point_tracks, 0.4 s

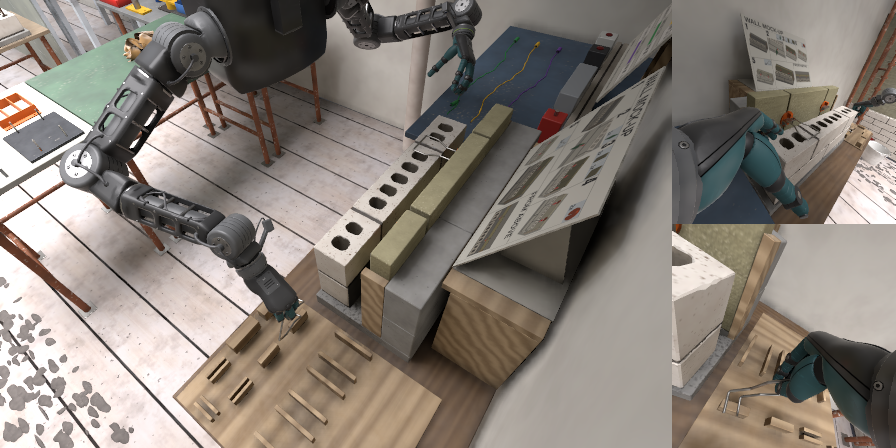R -110 194 863, 6 63 78, 70 53 -48, 0, tips 16 41 124, 24 51 125, 6 49 125, -10 41 60. L 318 -426 1134, -56 75 34, -44 -62 65, 96, tips 15 12 123, 21 -106 124, 4 -106 125, -13 -107 122. Base. Camera 1672, -6 -63 -78
0: (276.7, 281.7, 0.770)
1: (283.2, 306.0, 0.868)
2: (288.9, 311.6, 0.858)
3: (0.016, 0.041, 0.124)
4: (0.024, 0.051, 0.125)
5: (0.006, 0.049, 0.125)
6: (-0.010, 0.041, 0.060)
10: (469.7, 42.3, 1.094)
11: (430.3, 72.1, 1.172)
12: (454.6, 86.9, 1.097)
13: (0.015, 0.012, 0.123)
14: (0.021, -0.106, 0.124)
15: (0.004, -0.106, 0.125)
16: (-0.013, -0.107, 0.122)
base: (0.000, 0.000, 0.000)

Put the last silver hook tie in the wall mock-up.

0: (280.1, 291.2, 0.759)
1: (286.7, 314.6, 0.857)
2: (292.0, 320.8, 0.847)
3: (0.016, 0.044, 0.123)
4: (0.024, 0.050, 0.125)
5: (0.006, 0.047, 0.124)
